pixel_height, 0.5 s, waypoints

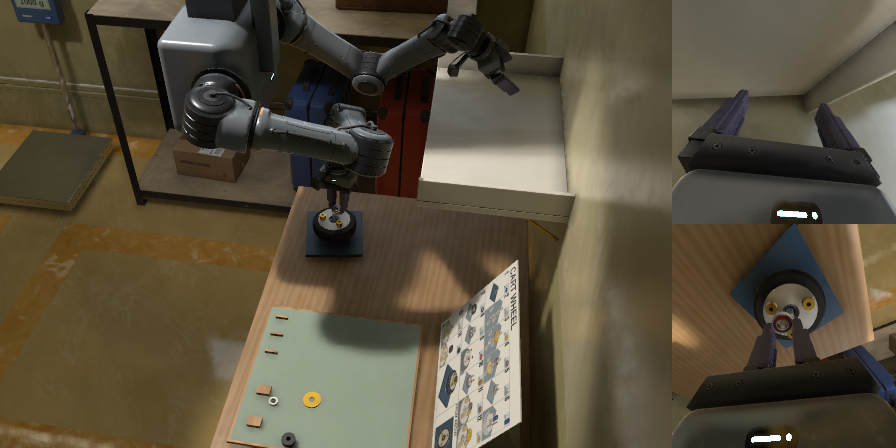R -16 1338 1488, 0 100 -1, -87 0 49, 26. L 425 997 1600, 65 71 27, -5 -31 95, 94. Base. Camera 1459, -1 69 73, 100 2 0

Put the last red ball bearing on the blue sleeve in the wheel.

R340201121501505500491 L508073462 B500500500
